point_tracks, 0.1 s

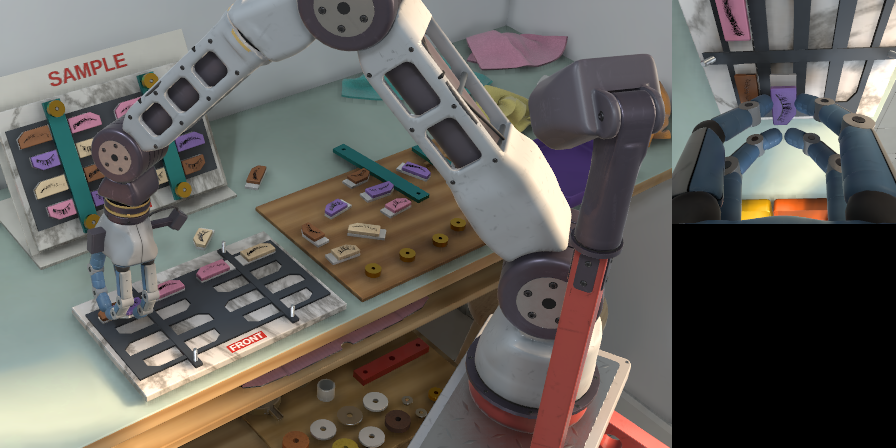R -300 112 1496, -15 84 52, 61 49 -63, 19, tips 18 -17 147, 18 18 147, -18 8 143, -18 -10 143. Base. Camera 1051, 5 -81 -59
0: (124.4, 231.3, 1.434)
1: (113.3, 296.0, 1.508)
2: (126.9, 311.3, 1.484)
3: (0.018, -0.017, 0.147)
4: (0.018, 0.018, 0.147)
5: (-0.018, 0.008, 0.143)
6: (-0.018, -0.010, 0.143)
base: (0.000, 0.000, 0.000)

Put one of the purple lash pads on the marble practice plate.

0: (124.8, 231.4, 1.435)
1: (116.0, 298.8, 1.504)
2: (124.6, 308.5, 1.489)
3: (0.018, -0.013, 0.145)
4: (0.019, 0.013, 0.145)
5: (-0.018, 0.013, 0.145)
6: (-0.018, -0.015, 0.145)
